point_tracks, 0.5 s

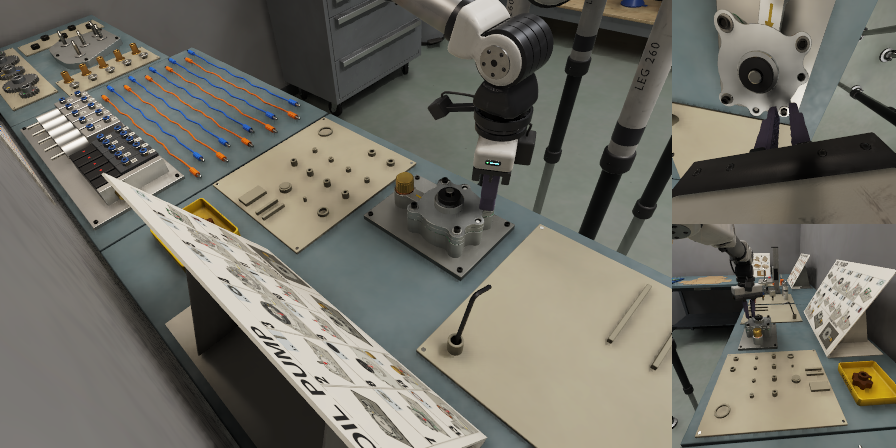R 229 -40 652, 12 70 70, 36 -69 63, 15. Base. Camera 527, -13 -69 -71
0: (499.1, 127.7, 0.567)
1: (486.0, 203.9, 0.641)
2: (489.3, 188.4, 0.663)
base: (0.000, 0.000, 0.000)

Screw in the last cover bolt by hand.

0: (500.0, 128.0, 0.567)
1: (490.9, 204.2, 0.639)
2: (485.9, 188.2, 0.664)
